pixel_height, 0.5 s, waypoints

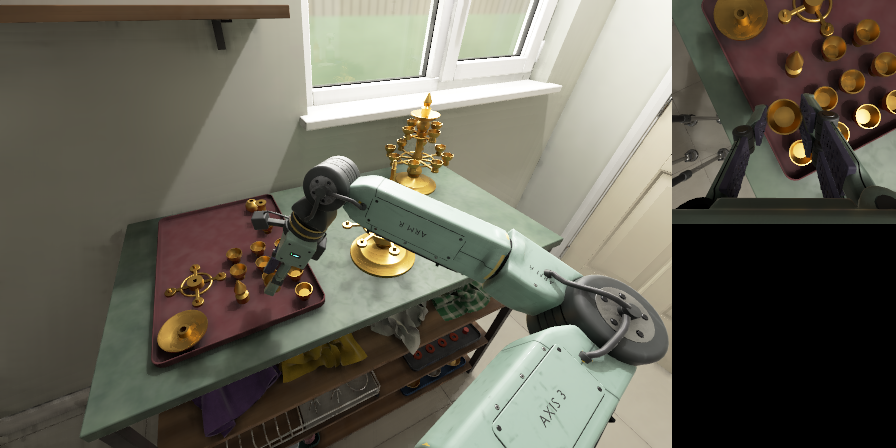R -121 423 367, -47 88 2, 4 0 100, 35. Base. Camera 520, 0 62 79, 100 0 0

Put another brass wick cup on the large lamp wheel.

R272271115500500500493 B500500500
